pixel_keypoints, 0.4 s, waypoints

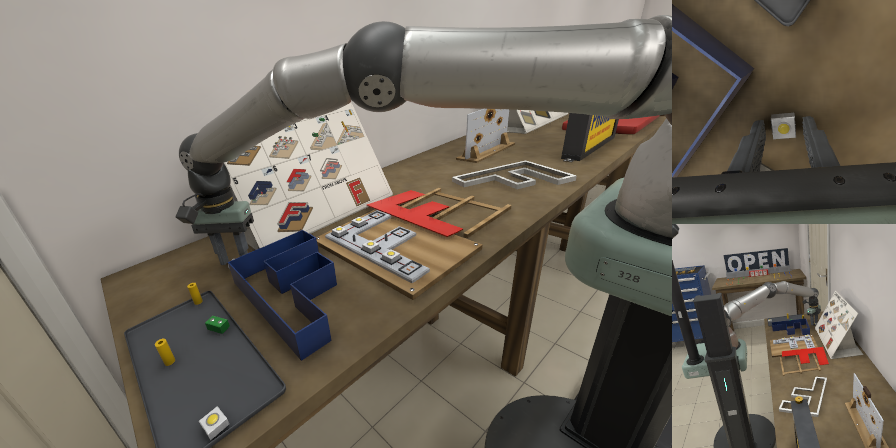R -217 72 697, 12 89 44, -98 4 19, 38. Camera 1148, -12 -89 -44

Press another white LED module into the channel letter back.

R383475502402551508394552497
